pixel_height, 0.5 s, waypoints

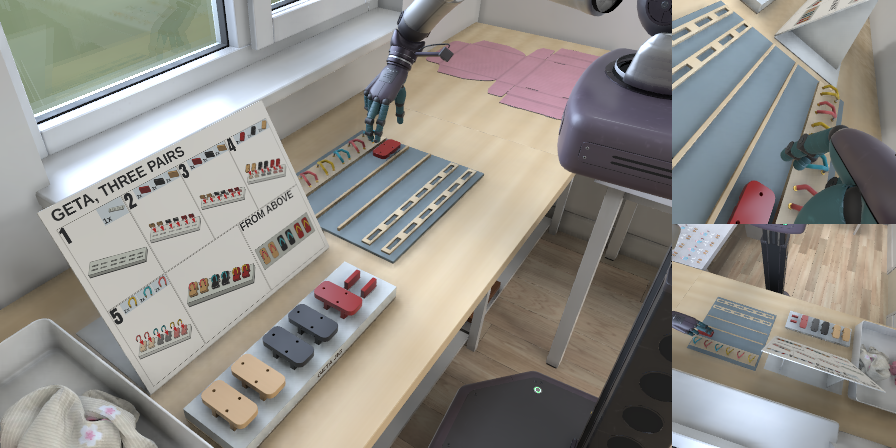R 121 631 1181, 0 100 -1, -61 -1 -79, 94, tips 15 -8 124, 24 101 126, 6 101 125, -10 40 66, -21 39 59. Base. Camera 703, 0 61 79, 100 0 0

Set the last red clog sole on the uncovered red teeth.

R386145022501497500499t499500500m500500500r500500500l499500500 B500500500
